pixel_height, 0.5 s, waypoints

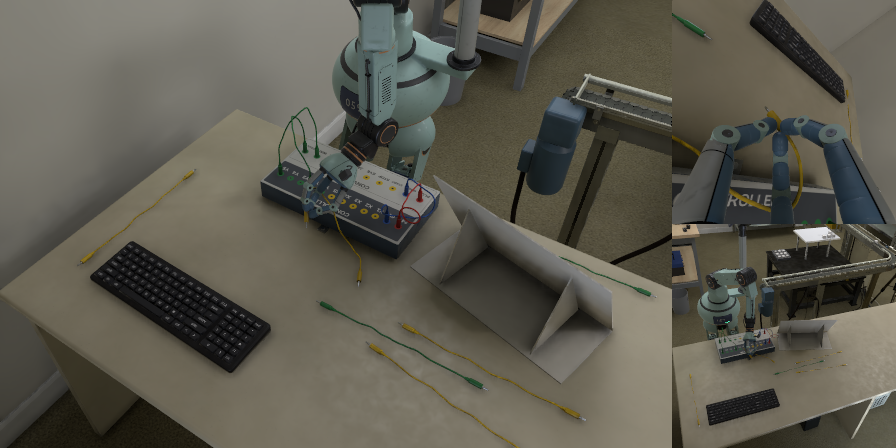R -71 1042 1075, -66 56 -50, -71 -24 66, 7, tips 0 -18 147, 10 -2 142, -6 -2 140. Base. Camera 1147, 0 71 70, 100 0 0

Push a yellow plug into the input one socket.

R320200120526441510502t500502500i483498490m516497489 B500500500
